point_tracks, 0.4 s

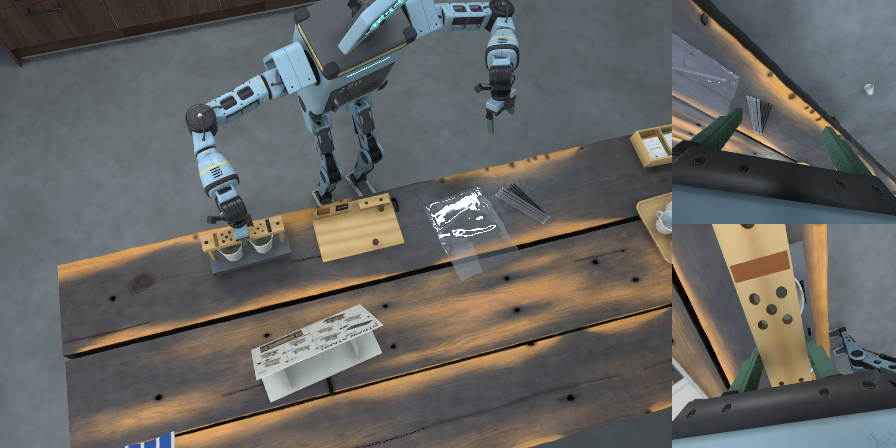R -328 34 1954, -2 39 92, -29 -89 37, 56. L 615 -385 2073, 24 60 76, 71 -65 29, 110. Base. Camera 2741, 0 -40 -92
0: (236.7, 219.2, 1.843)
1: (243.9, 242.3, 1.940)
2: (239.1, 223.1, 1.968)
10: (499.8, 94.5, 1.981)
11: (510.9, 109.3, 2.092)
12: (489.2, 130.0, 2.054)
base: (0.000, 0.000, 0.000)

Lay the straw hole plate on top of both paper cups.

0: (236.8, 219.5, 1.846)
1: (243.7, 241.4, 1.945)
2: (239.5, 224.5, 1.969)
10: (499.8, 94.5, 1.982)
11: (510.9, 109.3, 2.092)
12: (489.2, 130.0, 2.054)
